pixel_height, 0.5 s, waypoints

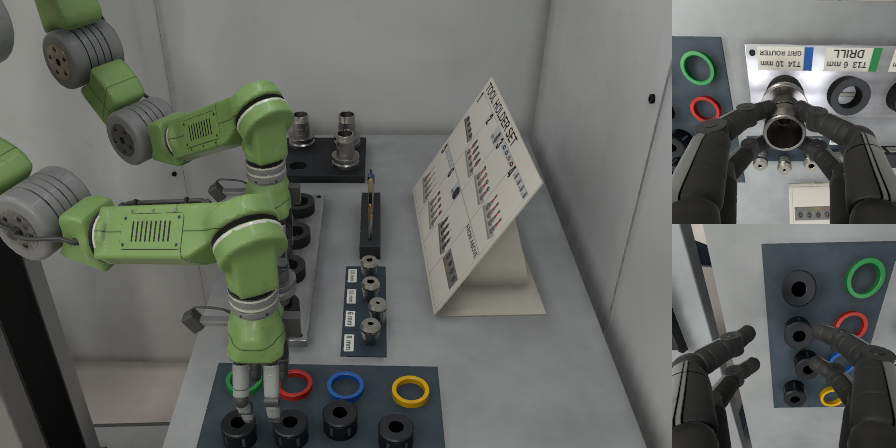R -111 692 646, 0 100 0, 4 0 100, 52, tips 18 -34 147, 18 34 147, -18 34 147, -18 -34 147. L -118 673 920, 0 100 0, 7 0 100, 14, tips 19 15 146, 18 -15 146, -18 -16 146, -18 17 146. Base. Camera 812, -1 55 83, 100 3 0

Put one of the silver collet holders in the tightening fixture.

R265390121500500500500t500500500i500500500m500500500r500500500 L276269111500498500487t499491496i501515494m501516494r501484493 B501499500
